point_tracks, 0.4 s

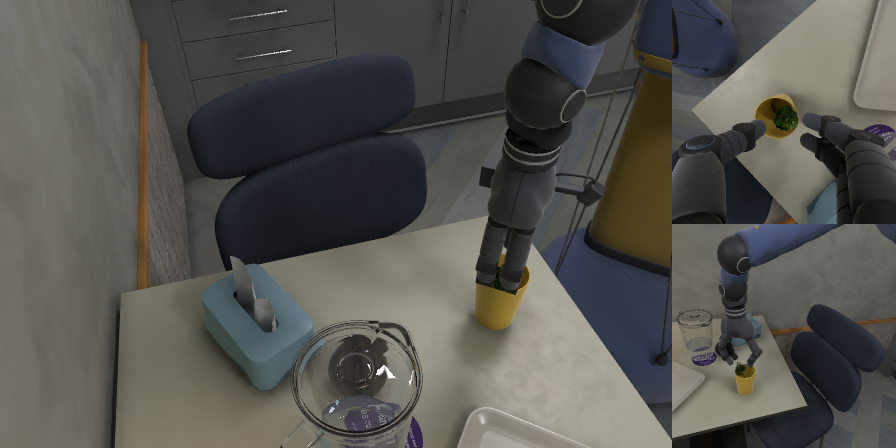R 229 44 761, 8 68 73, -43 69 -59, 46, tips 0 -35 176, 15 33 178, -15 34 179. Camera 716, -5 -72 -69
0: (520.1, 191.8, 0.673)
1: (511.4, 238.7, 0.781)
2: (499.3, 274.0, 0.742)
3: (0.000, -0.035, 0.176)
4: (0.015, 0.033, 0.178)
5: (-0.015, 0.034, 0.179)

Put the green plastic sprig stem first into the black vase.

0: (521.1, 198.0, 0.679)
1: (512.0, 243.3, 0.787)
2: (501.1, 278.8, 0.748)
3: (0.000, -0.036, 0.176)
5: (-0.015, 0.033, 0.179)
